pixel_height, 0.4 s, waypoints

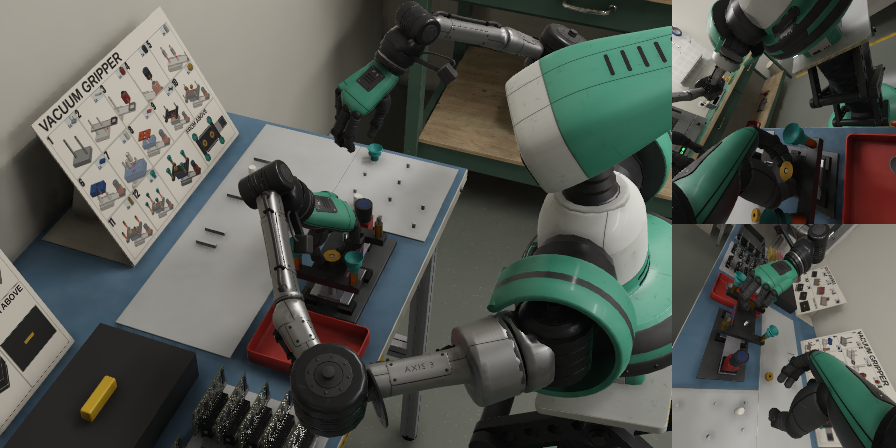R 47 996 1350, -10 99 13, -78 1 -63, 37, tips 15 21 124, 23 73 125, 7 73 126, -10 40 66, -21 39 59. L -3 1060 1119, -5 99 16, -93 2 -38, 22, tips 15 -29 124, 24 -66 125, 6 -67 125, -10 -40 66, -22 -39 60. Base. Camera 1169, 0 66 75, 100 0 0

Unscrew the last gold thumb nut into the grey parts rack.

R359136173500500500501t499501500i501500500m500500500r500500500l500500500 L332256107498403501483t502485496i499507498m500508498r500500495l501499496 B500500500
